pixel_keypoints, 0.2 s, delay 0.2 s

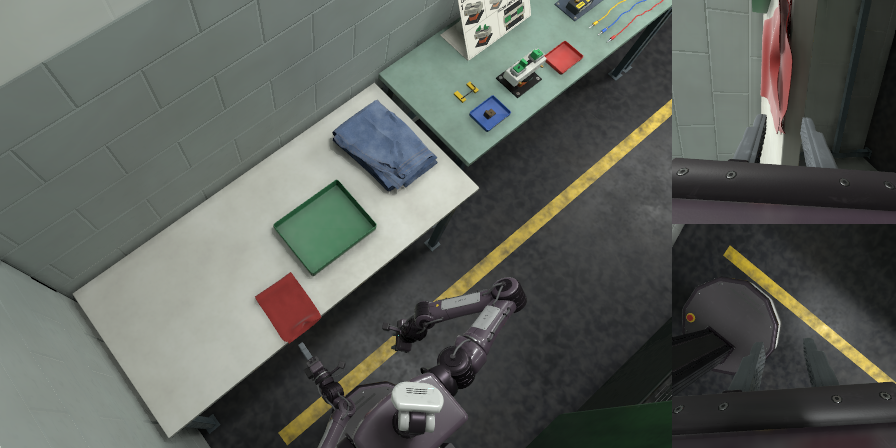R 224 443 2124, -25 38 89, 12 -90 42, 41. L -128 479 2168, -56 -70 45, 8 49 87, 36. Base. Camera 2206, 1 -36 -93

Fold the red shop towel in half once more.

R567662509552688502549661504 L483721500 B500500500
